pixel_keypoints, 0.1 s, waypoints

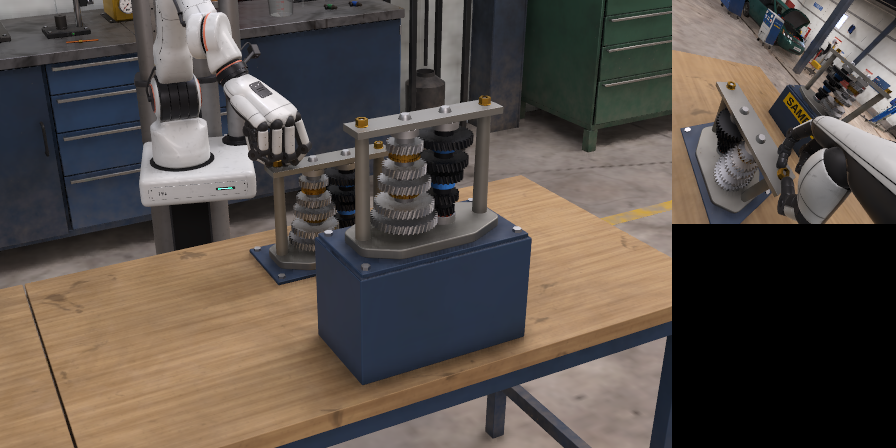R -119 -114 1789, 3 90 43, 82 22 -53, 0, tips 15 51 155, 35 79 157, 9 64 101, -14 58 91, -30 57 82. Base. Camera 1676, -2 -90 -43

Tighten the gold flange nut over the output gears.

R438330500437413500445416500t506502498i496498498m500500500r500500500l500500500 B500500500
